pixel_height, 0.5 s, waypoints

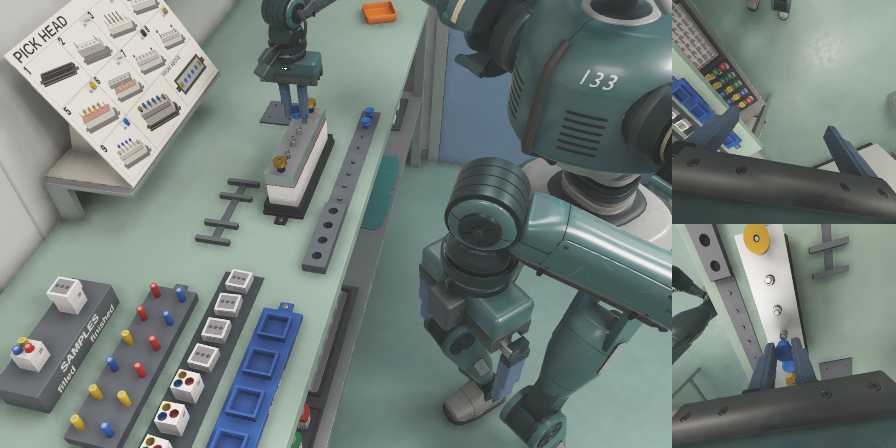R -117 677 1004, 0 100 0, -97 0 25, 20. L 107 557 368, 0 100 0, 51 0 -86, 110. Base. Camera 822, -4 70 71, 100 6 0

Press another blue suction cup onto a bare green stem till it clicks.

R296115132500499501489 L463344265 B500500500
